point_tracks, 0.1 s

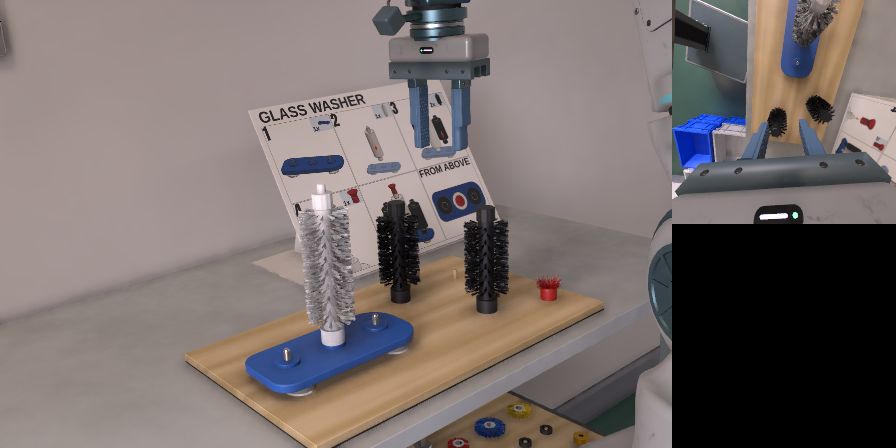R 126 -103 914, 7 96 28, -77 -13 62, 42. Camera 434, -7 -95 -29
0: (436.5, 35.5, 0.880)
1: (462.3, 139.1, 0.895)
2: (418.0, 136.1, 0.934)

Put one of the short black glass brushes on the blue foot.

0: (460.5, 39.0, 0.896)
1: (484.9, 140.9, 0.911)
2: (441.6, 137.3, 0.952)
